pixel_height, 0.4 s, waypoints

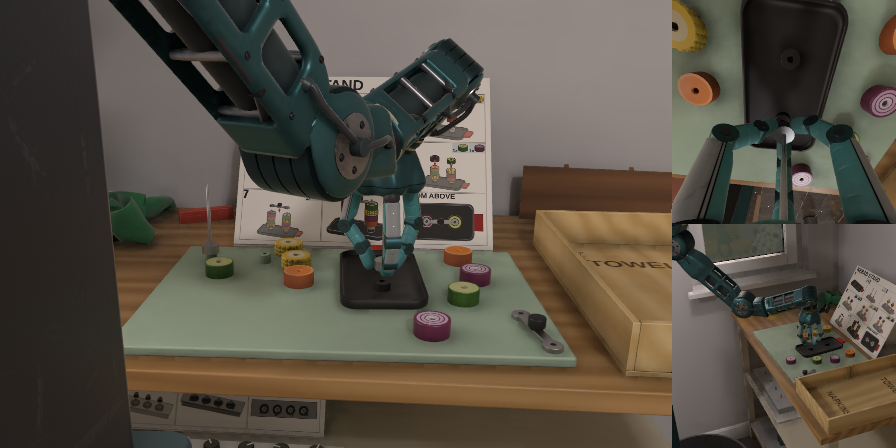R 63 273 759, 1 100 1, 92 -1 -40, 19, tips 0 -18 152, 15 9 152, -15 9 152. Camera 331, 0 28 96, 100 0 0

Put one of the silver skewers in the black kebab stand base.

R382263053500500500485t500516492i480488488m520488488
